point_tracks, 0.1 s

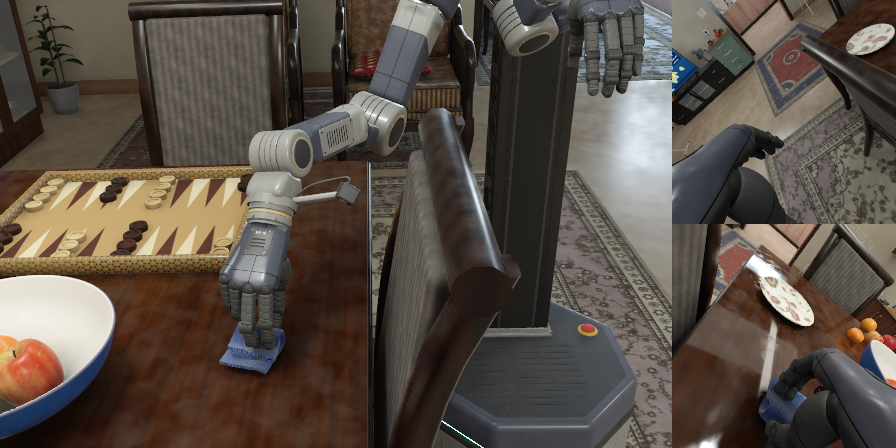R -88 140 895, 2 92 38, -28 37 -89, 30, tips 15 24 125, 24 69 125, 6 70 126, -10 40 66, -21 39 59. L 330 -200 897, 5 88 47, 4 -47 88, 96, tips 15 12 123, 21 -106 124, 4 -106 125, -13 -107 122, -28 -104 102. Camera 1316, -5 -88 -47
0: (263.3, 246.4, 0.849)
1: (275.3, 319.9, 0.917)
2: (261.5, 339.2, 0.873)
3: (0.015, 0.024, 0.125)
4: (0.024, 0.069, 0.125)
5: (0.006, 0.070, 0.126)
6: (-0.010, 0.040, 0.066)
7: (-0.021, 0.039, 0.059)
10: (596.5, -23.3, 0.841)
11: (572.8, 60.7, 0.948)
12: (597.7, 85.0, 0.846)
13: (0.015, 0.012, 0.123)
14: (0.021, -0.106, 0.124)
15: (0.004, -0.106, 0.125)
16: (-0.013, -0.107, 0.122)
17: (-0.028, -0.104, 0.102)

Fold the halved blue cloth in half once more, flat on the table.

0: (258.3, 254.2, 0.836)
1: (274.8, 320.0, 0.915)
2: (260.7, 343.4, 0.873)
7: (-0.021, 0.040, 0.059)
10: (596.5, -23.4, 0.841)
11: (572.8, 60.6, 0.949)
12: (597.7, 84.8, 0.846)
